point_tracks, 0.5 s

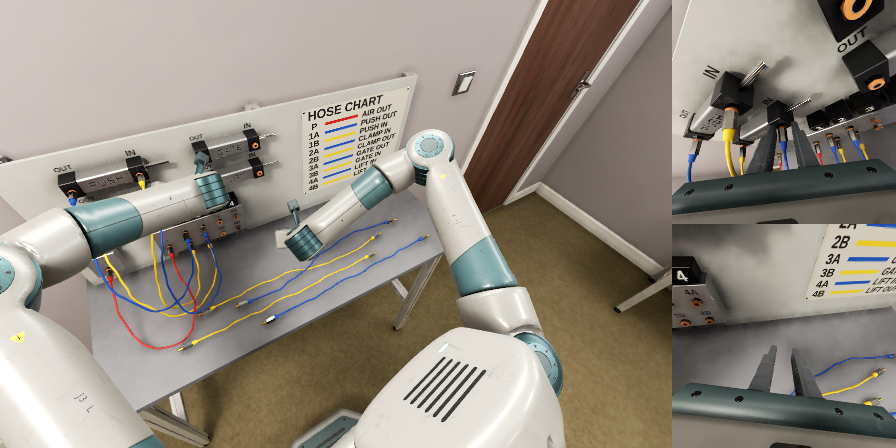R -120 24 955, -18 -7 98, 98 -11 18, 27. L -450 -49 783, -75 6 65, 66 11 75, 27. Base. Camera 868, 6 -65 -75
0: (298.9, 234.8, 0.837)
1: (288.6, 231.6, 0.950)
2: (303.9, 229.9, 0.959)
10: (177.3, 198.5, 0.704)
11: (167.3, 205.1, 0.801)
12: (147.0, 202.1, 0.765)
base: (0.000, 0.000, 0.000)

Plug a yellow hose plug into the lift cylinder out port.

0: (306.4, 237.6, 0.841)
1: (296.8, 233.5, 0.956)
2: (312.1, 232.5, 0.963)
10: (189.3, 195.0, 0.671)
11: (175.4, 203.4, 0.764)
12: (154.6, 201.9, 0.727)
base: (0.000, 0.000, 0.001)
